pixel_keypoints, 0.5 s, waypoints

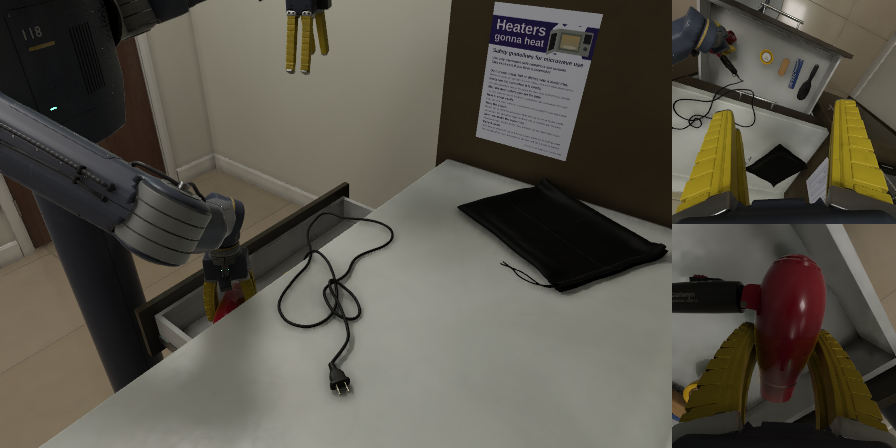R -230 201 1139, 3 91 41, -100 5 -5, 63. L -56 -330 1048, 2 83 56, 24 -55 80, 110. Camera 1486, -2 -83 -56

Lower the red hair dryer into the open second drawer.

R393578515415645513383648514 L469167500481246502462275498
